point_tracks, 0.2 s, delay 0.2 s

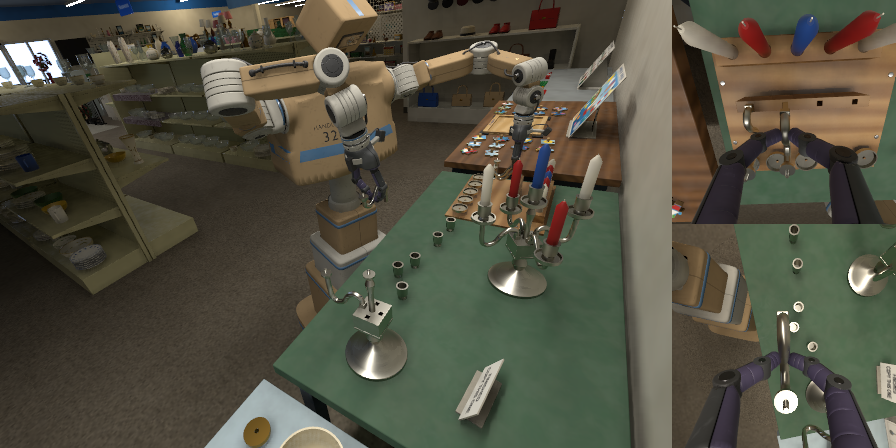R 92 -69 799, 31 71 64, 66 32 -68, 6, tips 0 -11 145, 0 11 146. L 646 -218 1166, 12 84 53, -56 50 -66, 5, tips 0 12 145, 0 -9 146. Base. Camera 637, -12 -84 -53
0: (359.5, 154.0, 0.722)
1: (368.4, 193.6, 0.807)
2: (376.1, 196.3, 0.790)
3: (0.000, -0.011, 0.145)
4: (0.000, 0.011, 0.146)
10: (520.4, 129.4, 1.103)
11: (513.7, 163.8, 1.158)
12: (515.1, 161.3, 1.174)
13: (0.000, 0.012, 0.145)
14: (0.000, -0.009, 0.146)
base: (0.000, 0.000, 0.000)

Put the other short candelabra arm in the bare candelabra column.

0: (359.5, 153.9, 0.722)
1: (369.2, 193.9, 0.805)
2: (375.2, 196.0, 0.792)
3: (0.000, 0.009, 0.135)
4: (0.000, -0.018, 0.129)
10: (520.7, 127.4, 1.098)
11: (514.0, 161.8, 1.155)
12: (515.1, 159.7, 1.168)
13: (0.000, -0.018, 0.126)
14: (0.000, 0.034, 0.112)
